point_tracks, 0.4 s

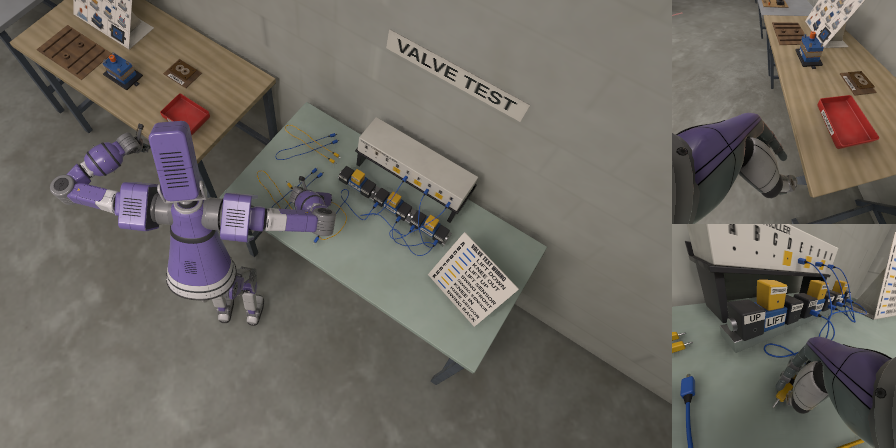R -55 -122 2440, 2 2 100, 99 11 -2, 0, tips 0 45 120, 20 53 124, 7 45 63, -10 43 55. L -804 -343 2274, 55 11 82, 78 26 -56, 13, tips 15 -27 124, 15 -67 125, 7 -43 74, -10 -40 66. Base. Camera 2198, 2 -41 -91
0: (322.3, 195.4, 2.320)
1: (321.4, 197.1, 2.440)
2: (325.6, 197.6, 2.439)
3: (0.000, 0.045, 0.120)
4: (0.020, 0.053, 0.124)
5: (0.007, 0.045, 0.063)
6: (-0.010, 0.043, 0.055)
10: (130.0, 139.1, 2.175)
11: (156.2, 146.5, 2.265)
12: (151.7, 145.1, 2.284)
13: (0.015, -0.027, 0.124)
14: (0.015, -0.067, 0.125)
15: (0.007, -0.043, 0.074)
16: (-0.010, -0.040, 0.066)
base: (0.000, 0.000, 0.000)

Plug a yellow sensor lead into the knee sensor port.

0: (322.4, 195.3, 2.319)
1: (321.4, 197.1, 2.440)
2: (325.6, 197.6, 2.439)
3: (0.017, 0.059, 0.115)
4: (0.019, 0.037, 0.116)
10: (130.1, 139.1, 2.175)
11: (156.2, 146.4, 2.265)
12: (151.8, 145.1, 2.284)
15: (0.006, -0.044, 0.074)
